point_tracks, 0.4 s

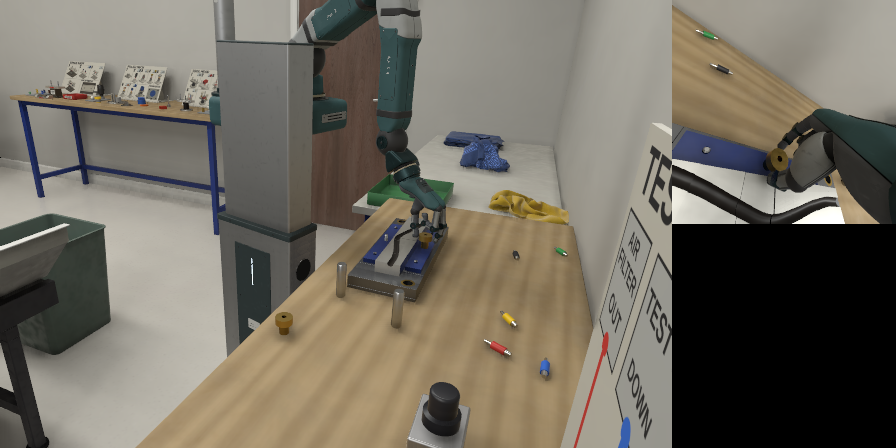R 214 25 1101, -3 93 36, 69 29 -67, 21, tips 11 22 125, 19 71 126, 7 45 69. Base. Camera 490, 4 -93 -36
0: (430.4, 185.3, 1.058)
1: (418.0, 231.2, 1.115)
2: (432.1, 236.3, 1.088)
3: (0.011, 0.022, 0.125)
4: (0.019, 0.071, 0.126)
5: (0.007, 0.045, 0.069)
base: (0.000, 0.000, 0.000)

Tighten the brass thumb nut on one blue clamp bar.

0: (430.5, 185.3, 1.058)
1: (421.5, 232.4, 1.108)
2: (428.5, 235.0, 1.095)
3: (0.001, 0.037, 0.125)
4: (0.029, 0.057, 0.125)
5: (0.007, 0.045, 0.068)
